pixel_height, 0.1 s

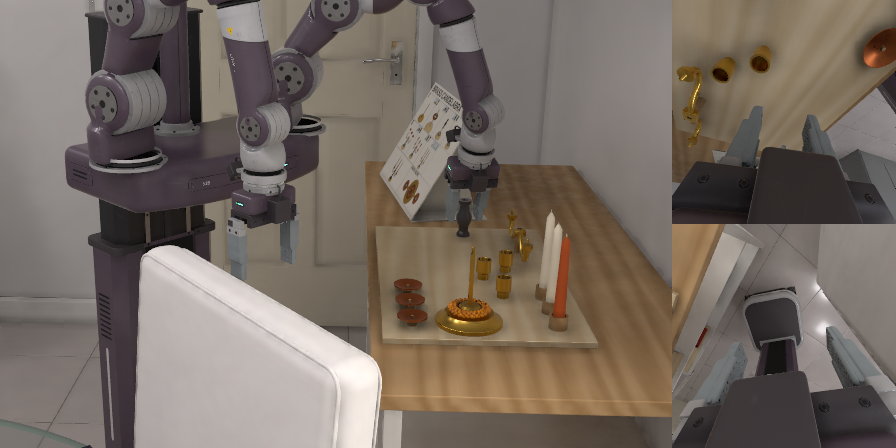R -105 555 1460, 0 100 0, -70 0 -71, 94. L 268 601 1878, -7 96 27, -98 -1 -22, 48. Base. Camera 751, 1 32 95, 100 -2 0

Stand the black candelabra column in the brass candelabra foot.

R263262196 L463204150493478498500 B500500500
